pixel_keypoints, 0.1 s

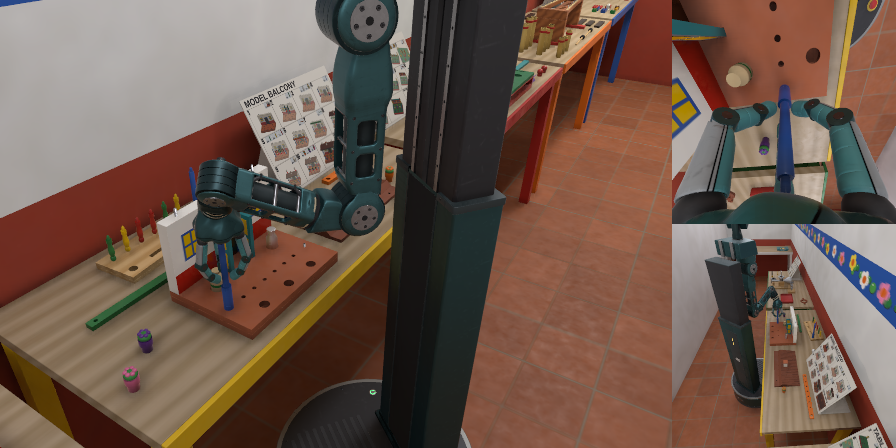R -221 94 1087, 0 85 53, 34 50 -80, 21, tips 0 -19 152, 16 9 152, -16 9 153. Base. Camera 774, 0 -85 -53

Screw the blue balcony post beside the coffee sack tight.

R382492500384560501392579499t500500500i500500500m499501500 B500500500
